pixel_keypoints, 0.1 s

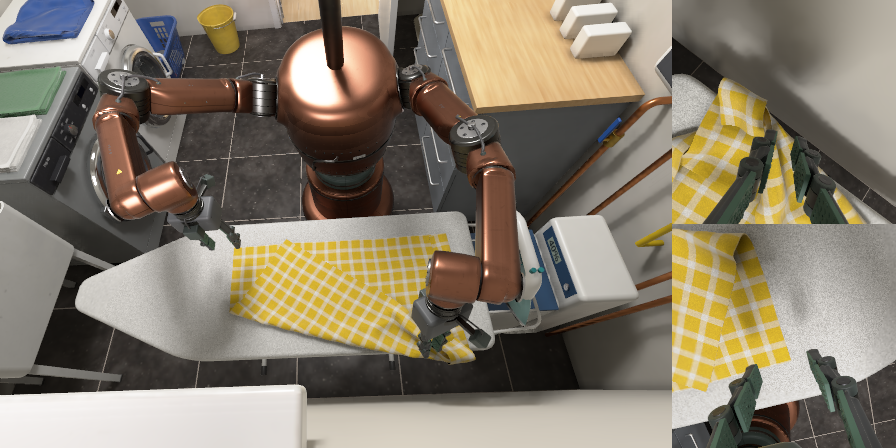R -296 48 851, 8 45 89, -100 7 5, 58. L 211 271 723, 8 70 71, -91 34 -22, 21. Camera 1730, -7 -45 -89

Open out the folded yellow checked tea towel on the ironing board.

R366494500 L601614465580665468606652468
